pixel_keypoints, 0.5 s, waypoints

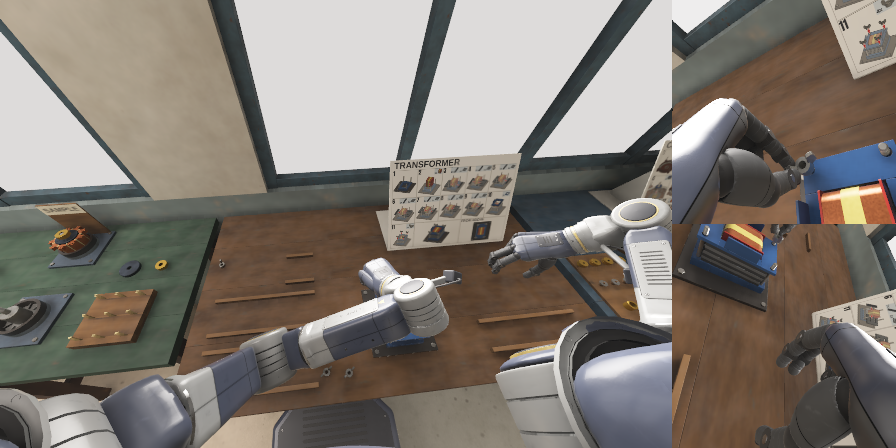R 452 121 577, 0 65 76, -97 -19 17, 60, tips 15 9 124, 24 84 125, 6 85 125, -10 41 66, -22 39 59. L 115 161 588, 4 58 81, 36 75 -56, 0, tips 16 -41 124, 16 -55 125, 6 -45 63, -10 -43 56, -22 -42 51. Base. Camera 1454, 0 -65 -76

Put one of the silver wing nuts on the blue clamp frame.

R705527500688574501658564499t500500500i500500500m500500500r500500499l501500499 L549561503545598499540584506t501491497i501510497m500500500r500501501l500500500 B500500500
